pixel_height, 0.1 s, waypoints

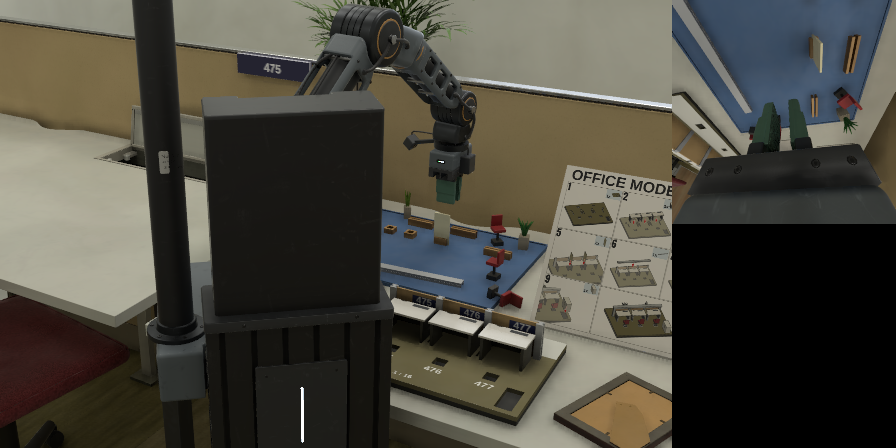R 233 665 1729, 0 100 -1, 51 1 86, 15. Base. Camera 812, 0 39 92, 100 0 0

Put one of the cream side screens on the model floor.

R444193127501500500501 B500500500
